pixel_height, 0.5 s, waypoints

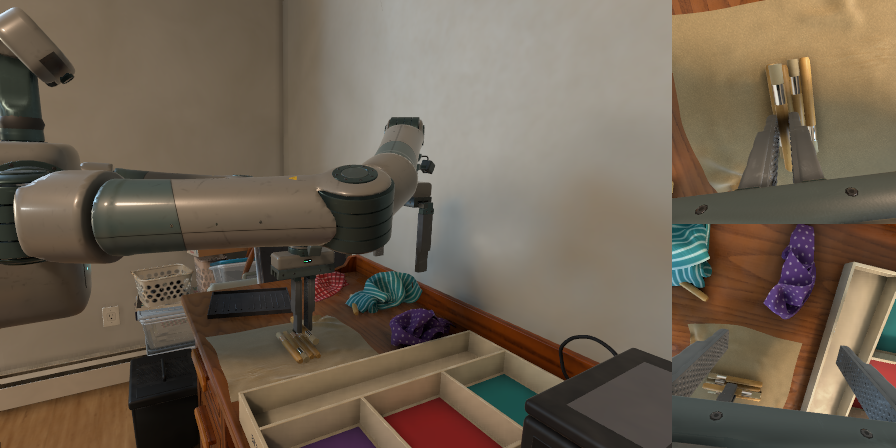R 138 221 808, 0 100 0, 52 0 -85, 128. L -66 373 793, 0 100 0, -88 0 -48, 13. Base. Camera 423, 0 18 98, 100 -2 0

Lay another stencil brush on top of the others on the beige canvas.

R397257202500500500500 L302326045500500500496 B500500500
